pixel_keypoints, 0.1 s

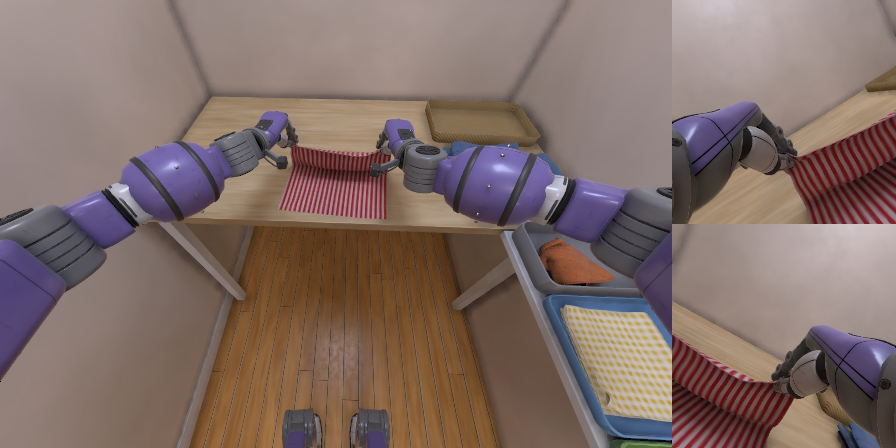R 123 -201 627, -12 2 99, 2 -100 2, 0, tips 16 41 125, 25 51 126, 4 48 126, -10 43 56. L -121 -224 643, 21 5 98, -15 99 -1, 0, tips 15 -41 125, 26 -50 126, 9 -52 127, -10 -43 55. Base. Head 0 54. Camera 1315, 0 -58 -81

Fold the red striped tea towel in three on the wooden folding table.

R563368501545397501546386500t501520492i496489496m501490494r500499500 L432355501454388502455377500t501480492i496509496m497511494r500501500 B500500500 E500500
